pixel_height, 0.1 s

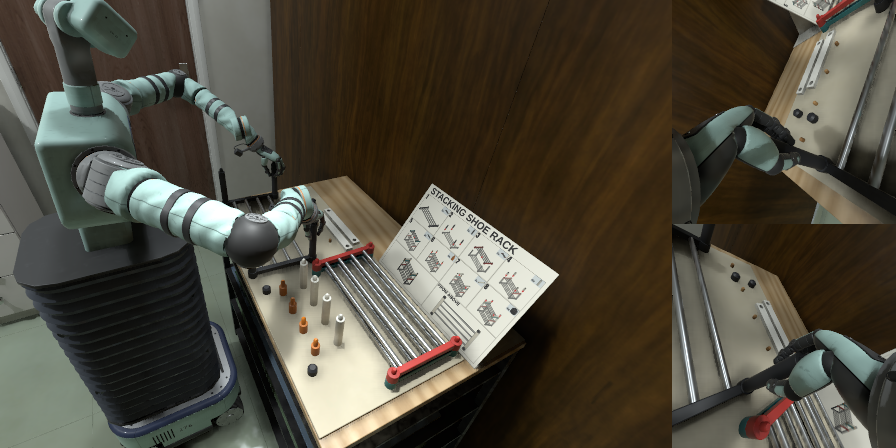R -23 664 832, 1 100 3, 53 -3 85, 20, tips 12 23 104, 21 55 106, 4 55 105. L -190 663 1178, 6 100 7, -100 6 4, 14, tips 13 -26 104, 19 -47 103, 6 -58 106. Base. Camera 783, 4 60 80, 100 -7 0

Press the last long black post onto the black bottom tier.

R312231129500500500517t500492500i499510499m501509500 L273172126500500500527t499515500i501479501m500490499 B500500500
